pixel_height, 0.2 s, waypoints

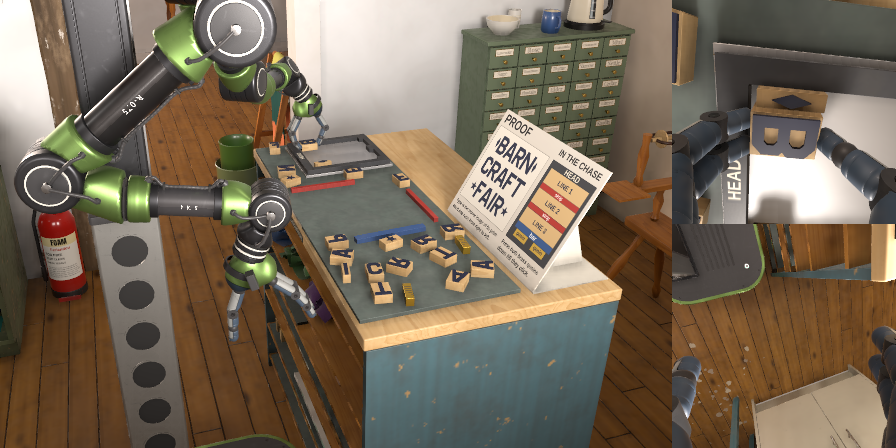R -123 780 1108, 27 96 5, 95 -27 18, 126, tips 0 -75 146, 12 74 147, -12 74 147. L -90 827 2112, -1 100 0, 95 0 32, 45, tips 0 32 145, 12 -30 146, -12 -31 146. Base. Camera 876, 0 47 89, 100 1 0

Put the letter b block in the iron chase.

R270319096500500500500i500500500m500500500 L307142047500500500486t500498499i500503499m500503499 B500500500
